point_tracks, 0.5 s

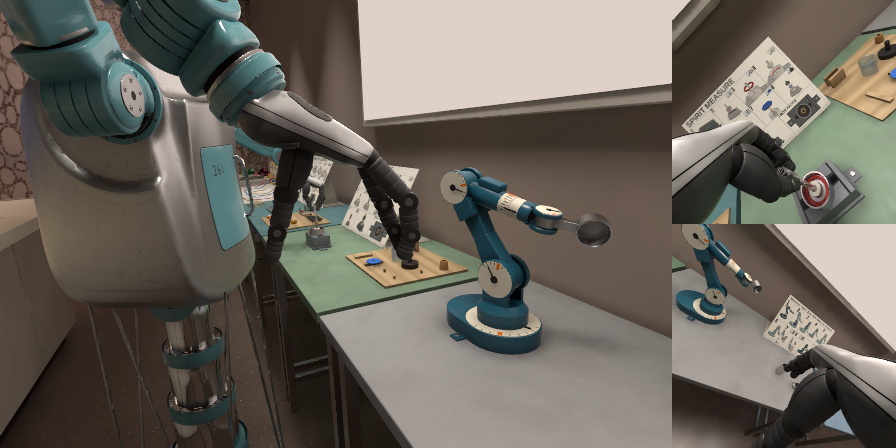R 1 20 355, 7 97 23, 100 -7 -3, 96, tips 15 -12 123, 21 106 124, 4 106 125. L -78 -62 1443, 7 97 23, -94 14 -30, 6, tips 16 -35 125, 21 -57 126, 4 -55 126. Base. Camera 1264, -7 -97 -23
0: (325.6, 106.7, 0.328)
1: (272.1, 248.6, 0.357)
2: (400.0, 240.5, 0.354)
3: (0.015, -0.012, 0.123)
4: (0.021, 0.106, 0.124)
5: (0.004, 0.106, 0.125)
10: (311.0, 173.5, 1.415)
11: (310.3, 206.7, 1.439)
12: (317.2, 205.7, 1.447)
13: (0.016, -0.035, 0.125)
14: (0.021, -0.057, 0.126)
15: (0.004, -0.055, 0.126)
base: (0.000, 0.000, 0.000)

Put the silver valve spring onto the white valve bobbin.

0: (325.4, 106.7, 0.328)
1: (271.9, 248.6, 0.357)
2: (399.9, 240.4, 0.354)
10: (311.3, 176.5, 1.419)
11: (311.4, 209.4, 1.443)
12: (316.6, 208.7, 1.449)
13: (0.016, -0.039, 0.124)
14: (0.021, -0.053, 0.125)
15: (0.004, -0.054, 0.125)
